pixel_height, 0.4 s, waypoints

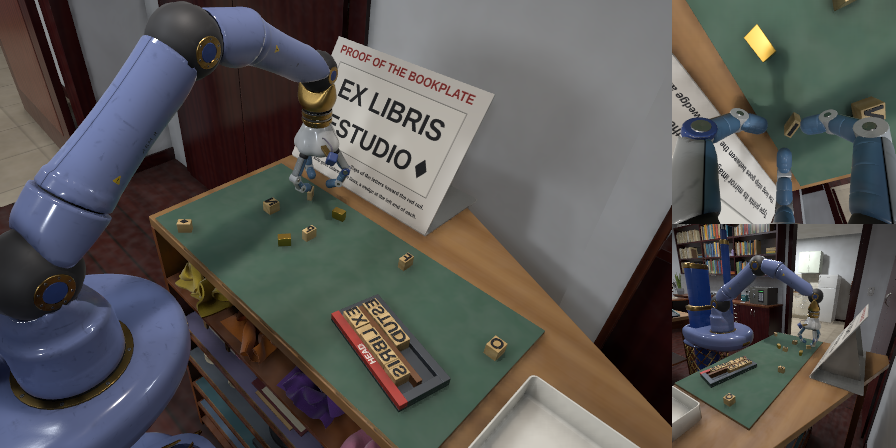R -21 600 889, 0 100 0, -99 0 17, 40, tips 0 -28 133, 24 14 132, -24 14 133. Base. Camera 642, 2 62 78, 100 -4 0

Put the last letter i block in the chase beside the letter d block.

R315190027500499500490t500506500i496497500m504497500 B500500500
